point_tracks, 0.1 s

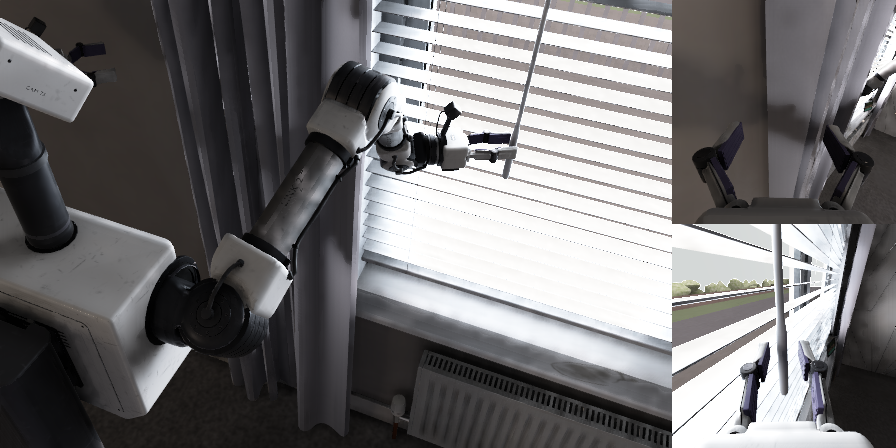R 336 -156 1292, 100 -6 6, 9 70 -71, 37. L -459 -332 1330, 90 -25 36, 43 65 -63, 96. Camera 2021, 1 -71 -70
0: (445.1, 147.3, 1.285)
1: (501.1, 135.4, 1.313)
2: (509.0, 152.9, 1.272)
10: (47.1, 69.2, 1.287)
11: (115.7, 74.2, 1.294)
12: (103.7, 45.9, 1.366)

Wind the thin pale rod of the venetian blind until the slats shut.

0: (448.3, 141.7, 1.297)
1: (507.2, 134.6, 1.314)
2: (511.4, 152.3, 1.274)
10: (47.3, 69.3, 1.288)
11: (115.9, 74.3, 1.294)
12: (103.9, 45.9, 1.367)
